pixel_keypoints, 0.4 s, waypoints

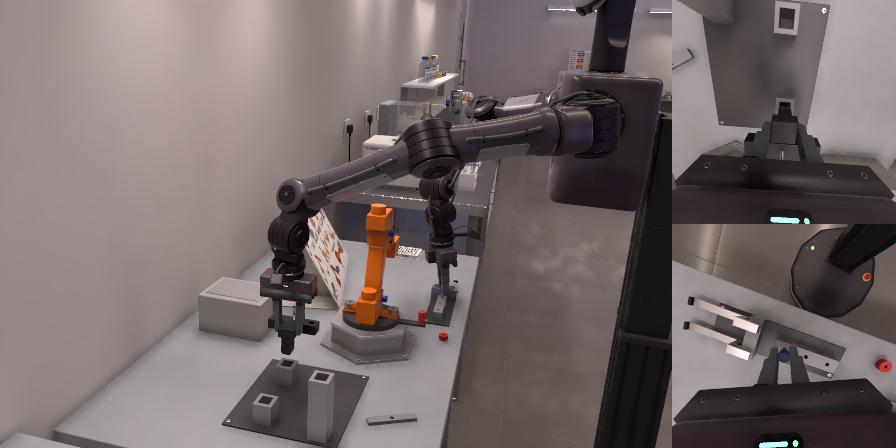R 301 171 1738, 10 95 31, 15 29 -94, 15. L -99 217 1317, -3 94 34, -96 -12 25, 35. Base. Camera 1525, 4 -96 -29

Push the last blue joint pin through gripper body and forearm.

R605515495606573491608577499 L455548501451625498460628505 B500500500
